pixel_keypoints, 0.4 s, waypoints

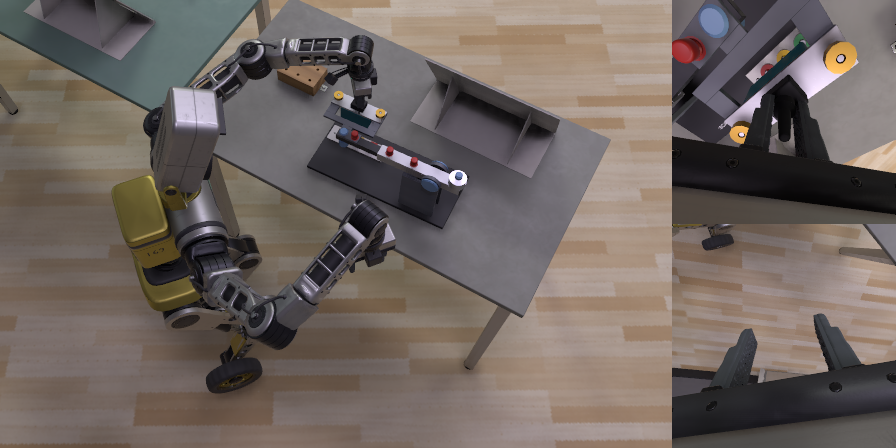R 67 84 1515, 1 44 90, 93 -33 15, 59. L 67 -352 1927, 2 44 90, -14 -89 43, 21. Base. Camera 1826, -1 -44 -90

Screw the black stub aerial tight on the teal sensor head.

R530521500 L522274499520303501523326498 B500500500
